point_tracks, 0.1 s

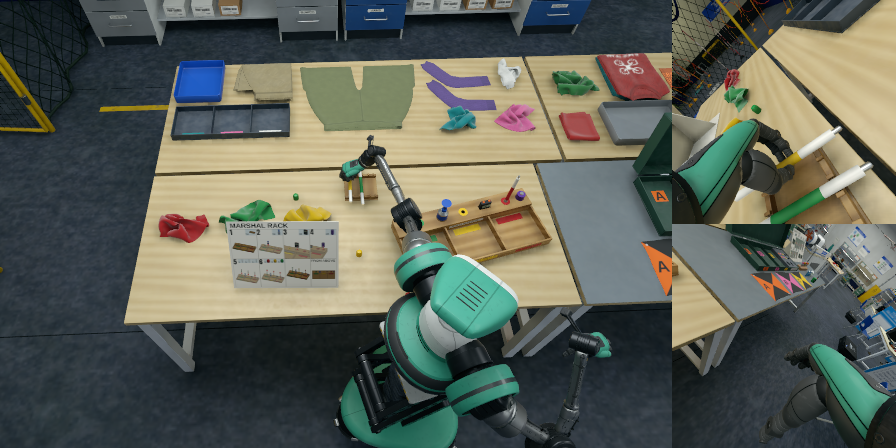R 788 399 1488, 0 54 84, 95 -26 16, 96, tips 15 -12 123, 21 106 124, 4 106 125, -13 107 122, -28 104 102. L 63 -208 2105, 0 53 85, 100 -1 1, 8, tips 15 -36 123, 24 -60 125, 7 -60 125, -10 -41 57, -21 -41 52. Base. Camera 1725, 0 -53 -84
0: (599.2, 335.3, 1.387)
1: (565.3, 353.2, 1.479)
2: (596.7, 342.3, 1.498)
3: (0.015, -0.012, 0.123)
4: (0.021, 0.106, 0.124)
5: (0.004, 0.106, 0.125)
6: (-0.013, 0.107, 0.122)
7: (-0.028, 0.104, 0.102)
10: (349.8, 159.9, 2.003)
11: (352.1, 177.1, 2.105)
12: (345.9, 177.1, 2.105)
13: (0.015, -0.036, 0.123)
14: (0.024, -0.060, 0.125)
15: (0.007, -0.060, 0.125)
16: (-0.010, -0.041, 0.057)
17: (-0.021, -0.041, 0.052)
base: (0.000, 0.000, 0.000)

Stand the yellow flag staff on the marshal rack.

0: (599.2, 335.4, 1.387)
1: (565.4, 353.2, 1.479)
2: (596.7, 342.3, 1.498)
10: (350.0, 156.0, 1.982)
11: (351.4, 173.5, 2.083)
12: (347.0, 173.6, 2.083)
13: (0.016, -0.052, 0.117)
14: (0.022, -0.052, 0.122)
15: (0.006, -0.051, 0.122)
